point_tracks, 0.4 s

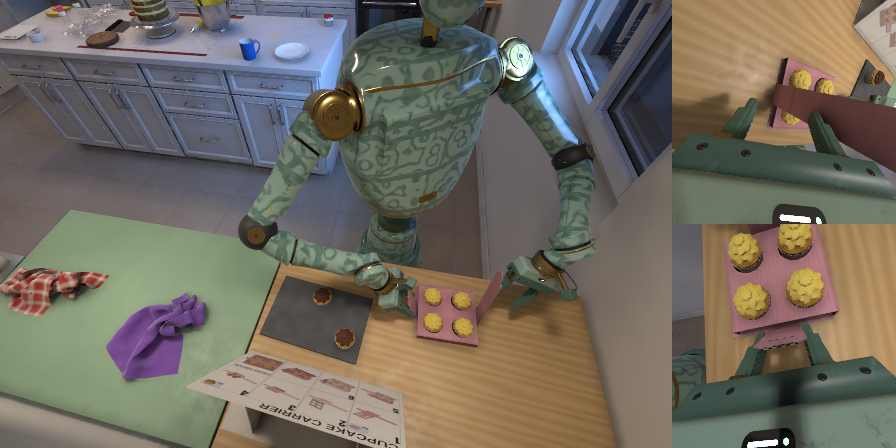R 213 231 949, 64 56 53, -17 78 -60, 49. L 443 193 855, -42 71 56, -91 -36 -22, 71. Base. Camera 940, -4 -62 -79
0: (385.6, 283.9, 0.885)
1: (409.1, 292.1, 0.970)
2: (408.2, 314.0, 0.928)
10: (540.6, 268.0, 0.787)
11: (490.9, 291.6, 0.845)
12: (518.6, 302.6, 0.865)
base: (0.000, 0.000, 0.000)

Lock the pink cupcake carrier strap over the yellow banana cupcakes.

0: (385.6, 283.9, 0.885)
1: (409.0, 293.5, 0.967)
2: (408.3, 312.3, 0.931)
10: (518.3, 280.7, 0.777)
11: (463.6, 293.6, 0.859)
12: (506.4, 307.1, 0.877)
